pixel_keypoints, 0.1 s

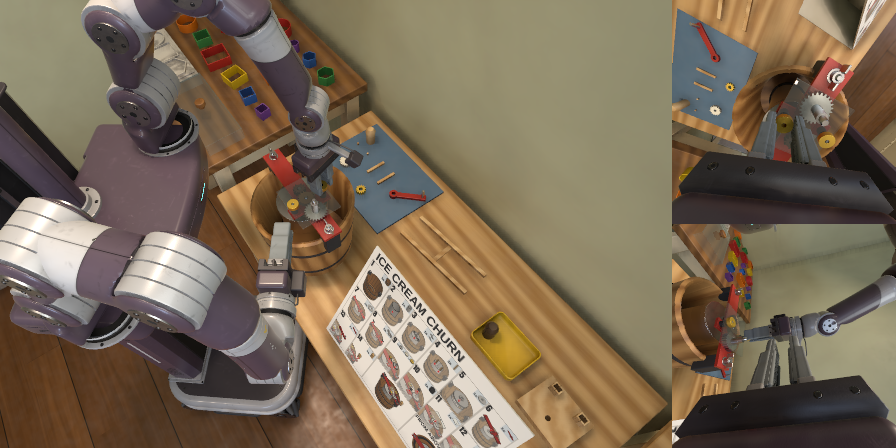R -93 17 805, 4 -86 51, -7 -51 -86, 17. L -32 -88 992, 7 51 86, -64 68 -35, 24. Base. Camera 1078, -8 -51 -86

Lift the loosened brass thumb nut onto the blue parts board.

R440608500 L479384499482442503488434495 B500500500
